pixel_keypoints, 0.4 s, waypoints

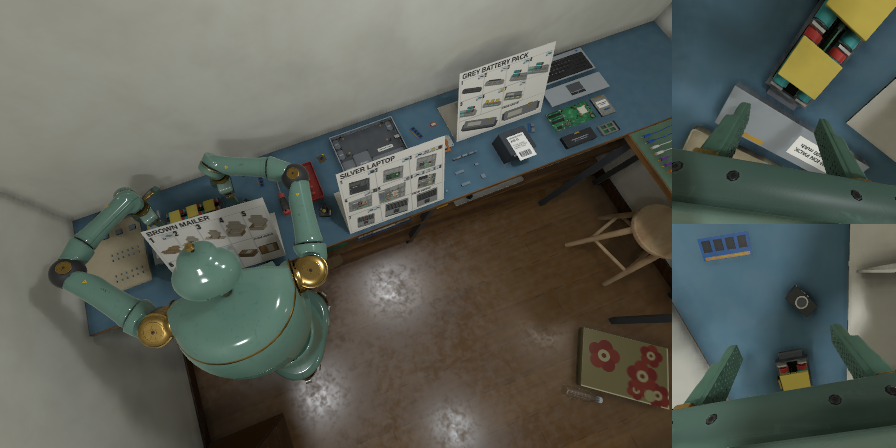R -414 -136 1361, 3 30 95, 34 89 -29, 95. L -715 -19 1381, 3 30 95, 67 71 -24, 70. Base. Camera 1354, -2 -30 -95

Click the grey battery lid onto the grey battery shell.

R385428500 L302480499329501503310489496 B500500500
